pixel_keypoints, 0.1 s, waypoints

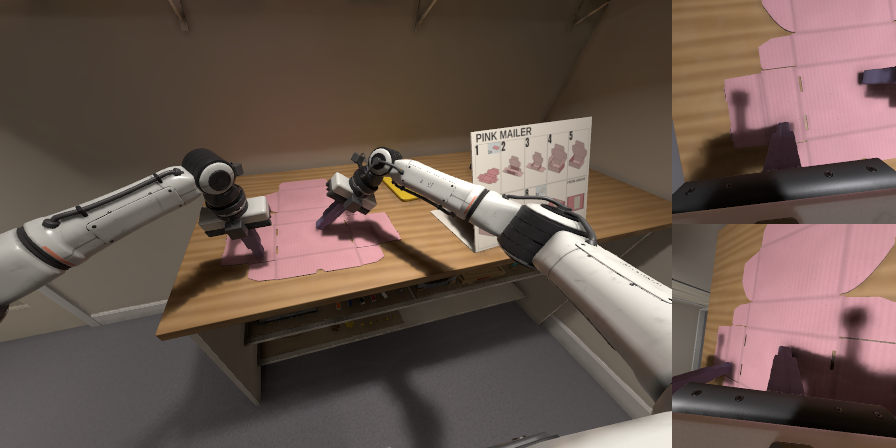R -45 0 655, -60 54 59, 80 34 50, 0. L -198 68 575, 4 59 80, 98 -19 10, 0. Base. Head -14 40. Camera 1260, 0 -76 -64

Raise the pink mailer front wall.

R499482443473520452480522451 L390523427415562439407565438 B500500501
